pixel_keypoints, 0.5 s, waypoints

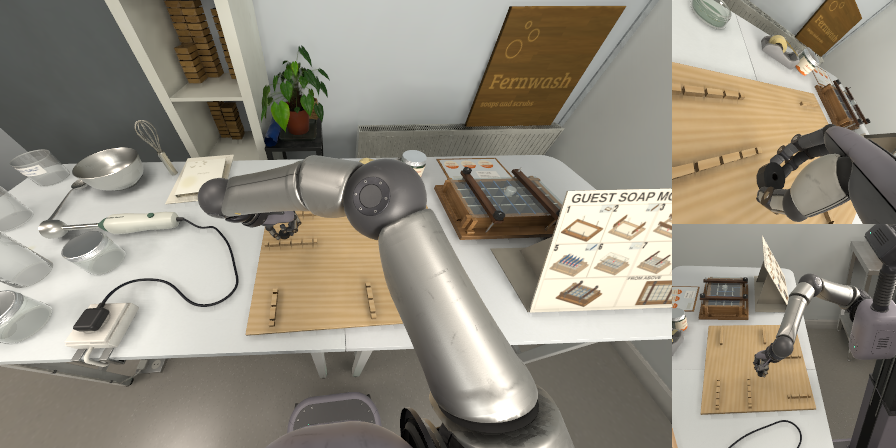R -130 22 570, 0 66 75, 83 -42 37, 21, tips 13 21 104, 20 55 105, 5 54 105, -8 34 51. Base. Head -6 49. Camera 562, 0 -66 -75

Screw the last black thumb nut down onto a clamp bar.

R438451476443509484452502475t500514496i499493498m500492497r500501497 B500500500
